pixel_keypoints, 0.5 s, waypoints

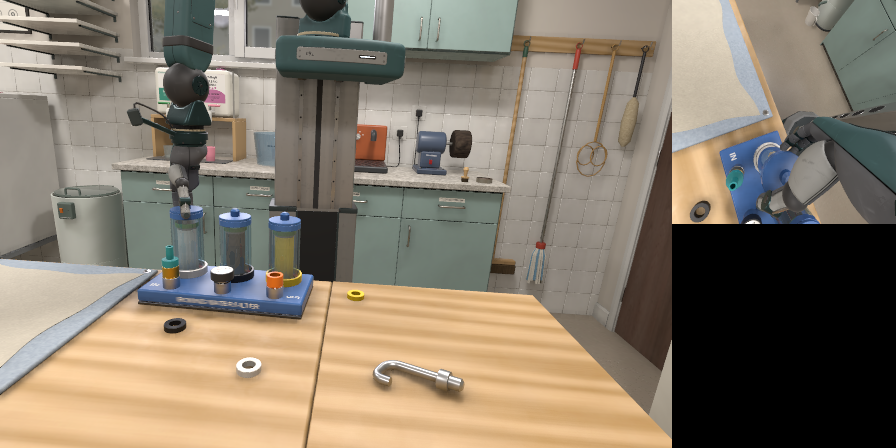R -273 -7 726, 20 93 -32, -34 37 86, 67, tips 16 7 125, 21 88 125, 4 89 125. Base. Camera 325, 5 -96 -26

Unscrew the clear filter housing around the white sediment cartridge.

R308409419364476537335508458t499512500i499489500m501493499 B500500500
